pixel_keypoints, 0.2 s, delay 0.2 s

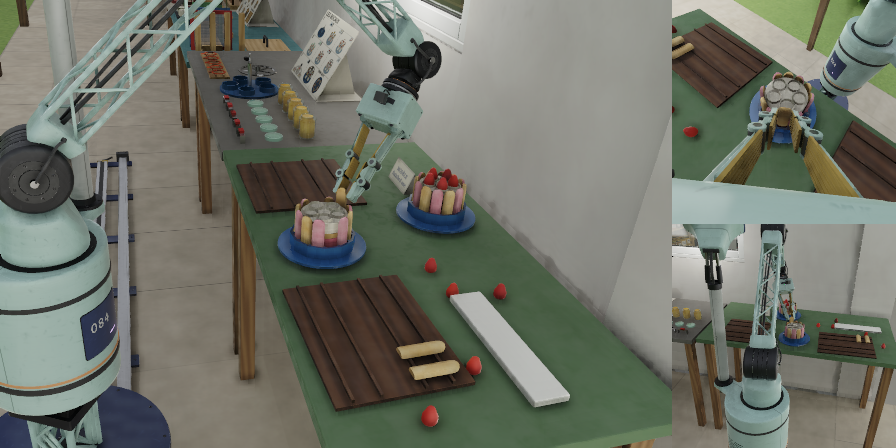R 29 -81 1461, -47 88 -8, -76 -35 54, 25. Base. Camera 743, 7 -88 -47

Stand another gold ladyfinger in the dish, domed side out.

R536382503518454504505447502 B500500500
